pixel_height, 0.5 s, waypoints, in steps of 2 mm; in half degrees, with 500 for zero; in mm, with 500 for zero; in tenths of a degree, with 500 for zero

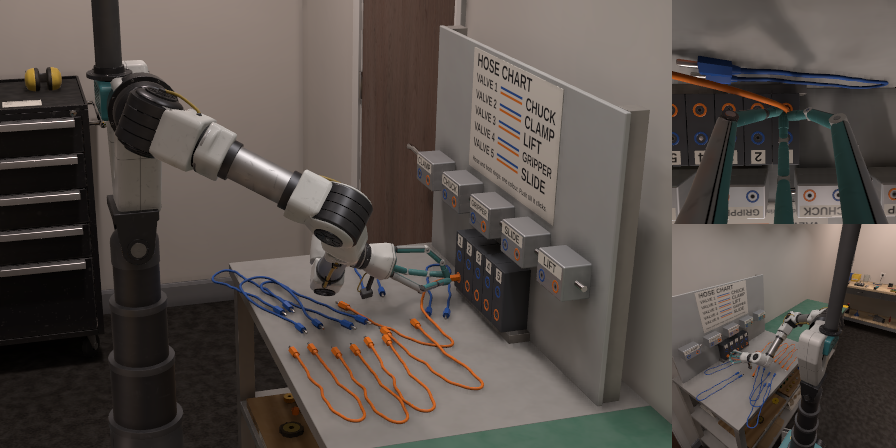R 251 968 2295, 90 35 28, -9 -47 88, 0, tips 0 -9 200, 1 9 196, -2 0 196. Base. Camera 1025, 0 34 94, 100 -1 0

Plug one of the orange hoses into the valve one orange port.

R451274031500502499501t500502499i497499500m500504502 B500500500
